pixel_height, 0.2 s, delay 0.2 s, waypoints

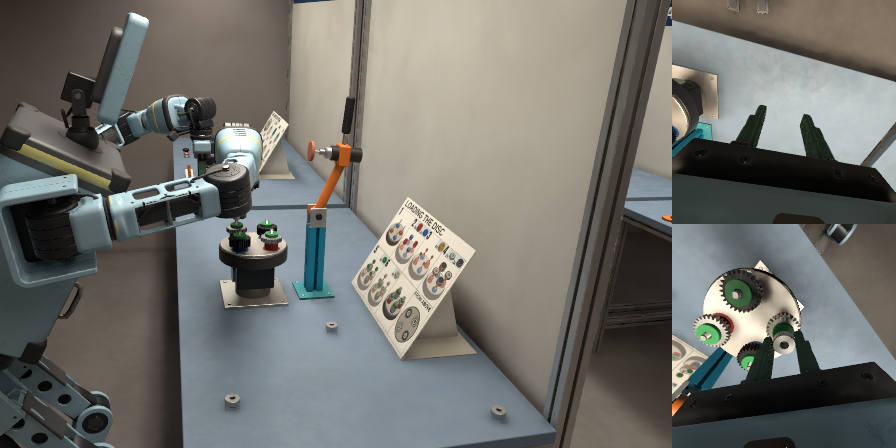R -239 494 1502, 0 100 0, -95 0 30, 29. L -380 465 1729, 1 100 0, -27 1 96, 48. Base. Camera 719, 2 32 95, 100 -6 0

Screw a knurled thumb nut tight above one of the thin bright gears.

R235213221500500500471 L201177254
